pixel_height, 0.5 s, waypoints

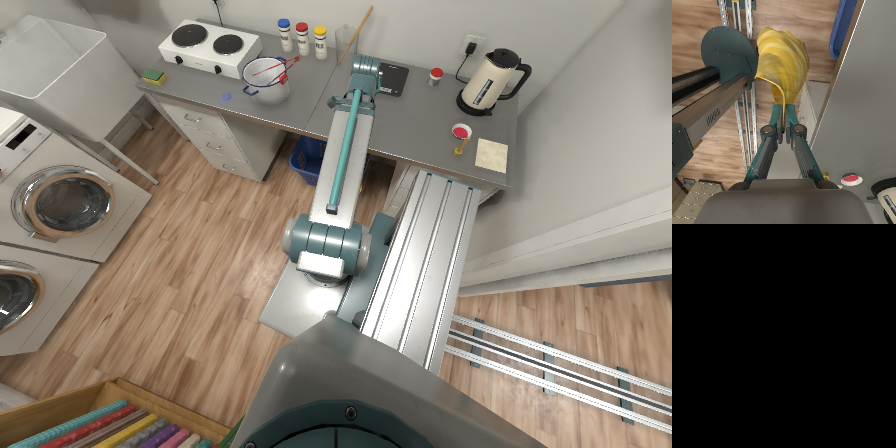R 73 641 588, -3 100 -6, 18 6 98, 2. Base. Camera 825, 0 93 36, 100 0 0

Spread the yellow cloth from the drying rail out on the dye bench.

R395158104478515504498 B500500500
